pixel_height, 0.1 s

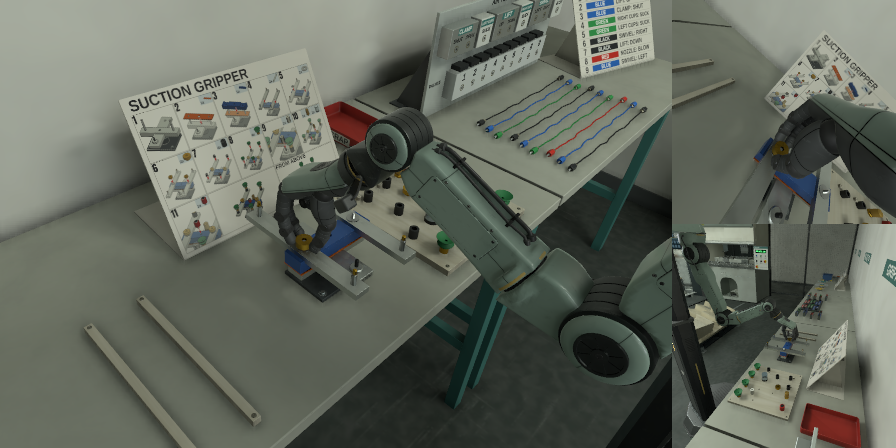R -18 564 667, -4 100 2, -81 -4 58, 22, tips 20 35 149, 31 76 151, 8 77 150, -13 49 80. Base. Camera 669, 4 62 78, 100 -6 0

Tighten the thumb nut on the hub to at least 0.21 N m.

R304236105500474501484t500502499i500497499m500499499r500500500 B500500500
